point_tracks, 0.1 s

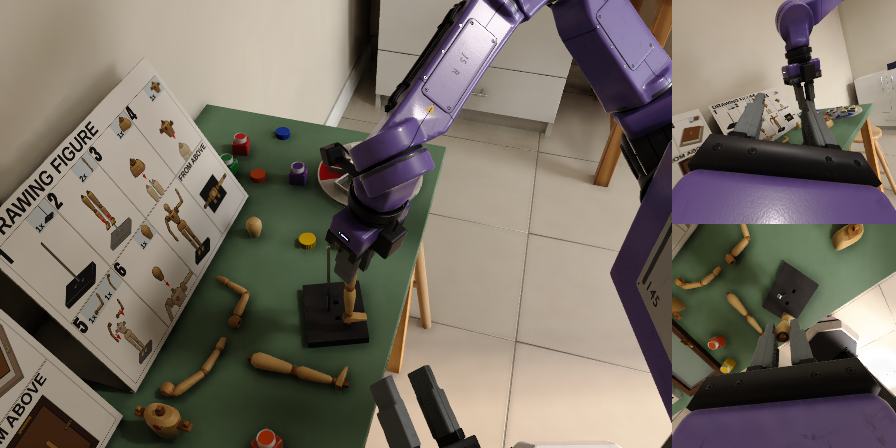R 22 55 866, -18 60 78, 68 -50 54, 20. L 73 172 697, -36 -87 34, 72 -3 70, 52. Base. Camera 807, 0 -71 -71
0: (372.1, 208.3, 0.773)
1: (341.3, 272.1, 0.855)
2: (361.3, 256.1, 0.877)
10: (450.4, 497.6, 0.656)
11: (424.0, 377.7, 0.722)
12: (380.5, 391.2, 0.672)
base: (0.000, 0.000, 0.000)

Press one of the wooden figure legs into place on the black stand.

0: (371.9, 211.9, 0.774)
1: (347.3, 269.7, 0.864)
2: (357.4, 261.6, 0.875)
10: (450.1, 497.6, 0.656)
11: (423.7, 377.6, 0.722)
12: (380.2, 391.1, 0.672)
